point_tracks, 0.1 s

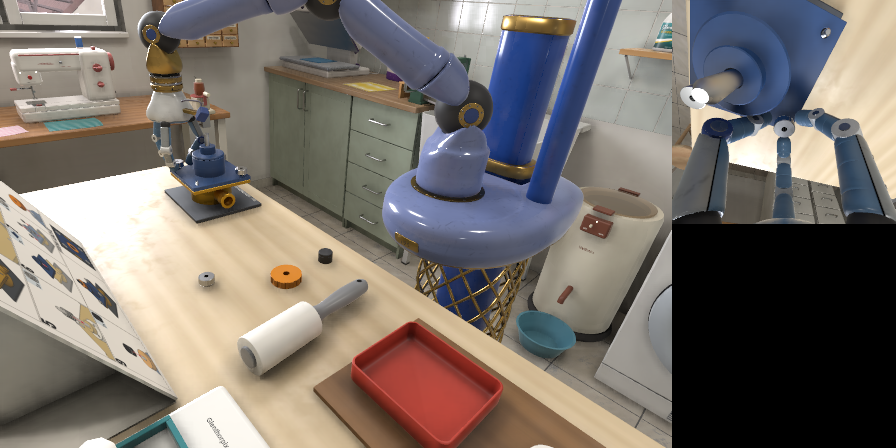R -344 -138 880, -6 87 48, -85 21 -48, 31, tips 0 -24 146, 21 11 147, -20 12 146. Base. Camera 410, 6 -88 -48
0: (168.6, 103.3, 0.822)
1: (188.5, 158.0, 0.892)
2: (163.8, 161.1, 0.868)
3: (0.000, -0.024, 0.146)
4: (0.021, 0.011, 0.147)
5: (-0.020, 0.012, 0.146)
base: (0.000, 0.000, 0.000)

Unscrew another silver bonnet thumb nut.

0: (168.7, 103.3, 0.822)
1: (188.7, 158.0, 0.892)
2: (163.8, 161.1, 0.868)
4: (0.021, 0.012, 0.147)
5: (-0.021, 0.012, 0.147)
